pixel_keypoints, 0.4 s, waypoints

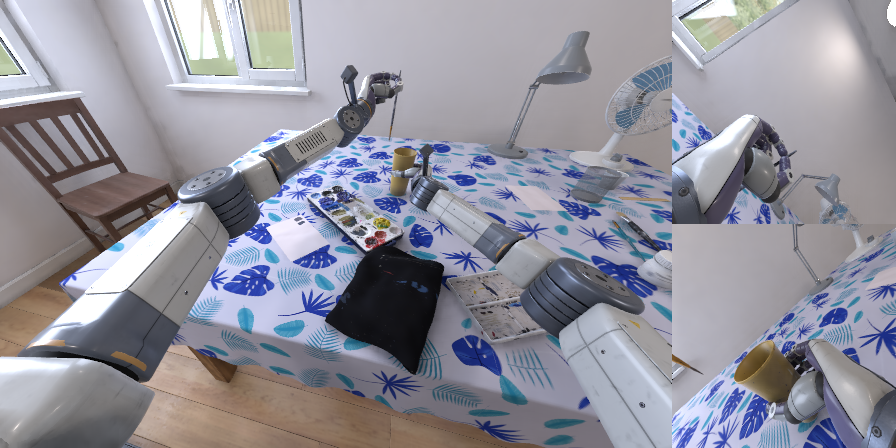R 222 -178 765, -49 -30 82, 86 -31 40, 60, tips 15 10 125, 21 86 126, 4 86 126, -13 83 122, -28 82 109. L 168 -375 599, 94 -33 9, 32 76 -56, 0, tips 18 -37 106, 20 -52 107, 6 -44 64, -10 -42 58, -22 -41 52. Base. Camera 1171, 0 -79 -62

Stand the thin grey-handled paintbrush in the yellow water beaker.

R595425501558422505572416497t500506500i500496500m500499500r500499500 L531316524571288523564285535t500496498i500503498m500500500r500500500l500500500 B500500500
